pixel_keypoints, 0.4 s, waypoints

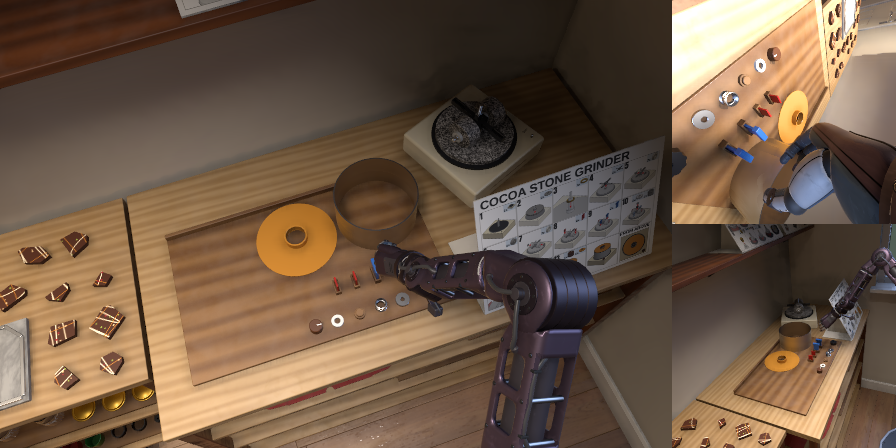R 131 65 1086, 35 -27 90, -92 8 38, 21, tips 13 16 104, 13 62 105, 5 37 63, -9 34 56, -18 33 50. Base. Camera 1156, -7 -47 -88

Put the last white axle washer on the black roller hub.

R512642510513617527499625512t500500500m500500500r500500500l500500499 B500500500
